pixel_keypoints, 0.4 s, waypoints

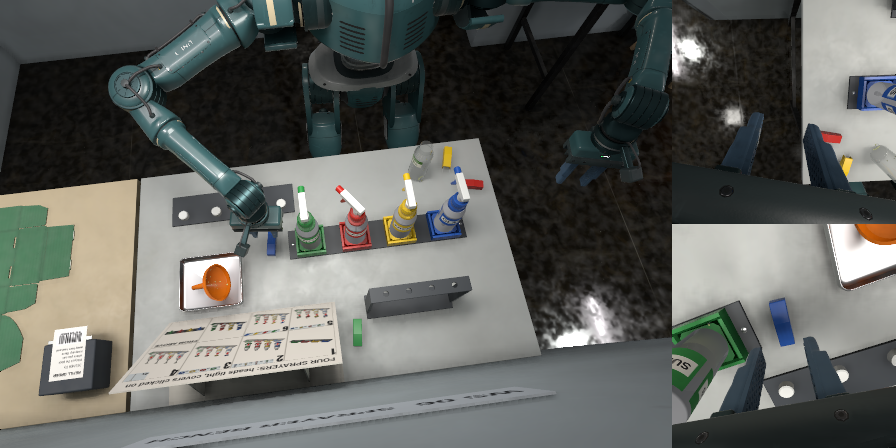R -176 21 974, 1 34 94, -100 1 1, 38. L 509 -98 844, 0 47 88, -99 -12 6, 40. Base. Camera 1021, -1 -34 -94

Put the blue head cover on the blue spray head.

R424495547443519542421519542 L768376500 B500500500
